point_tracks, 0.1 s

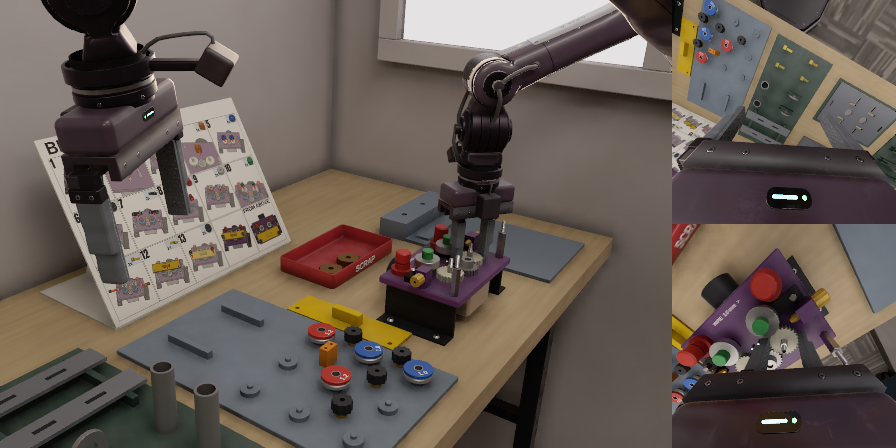R 219 48 1130, -3 92 38, 93 -11 35, 39. L -162 7 597, 8 88 46, -23 46 -86, 110. Base. Camera 541, 3 -93 -38
0: (477.0, 183.0, 1.085)
1: (453.2, 254.7, 1.120)
2: (484.3, 250.2, 1.140)
10: (116.5, 96.5, 0.542)
11: (109.3, 270.4, 0.541)
12: (179.1, 198.4, 0.652)
base: (0.000, 0.000, 0.000)

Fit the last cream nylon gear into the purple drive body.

0: (476.8, 181.7, 1.084)
1: (449.2, 254.1, 1.117)
2: (487.8, 248.5, 1.142)
10: (116.3, 96.6, 0.542)
11: (109.1, 270.5, 0.541)
12: (179.0, 198.5, 0.653)
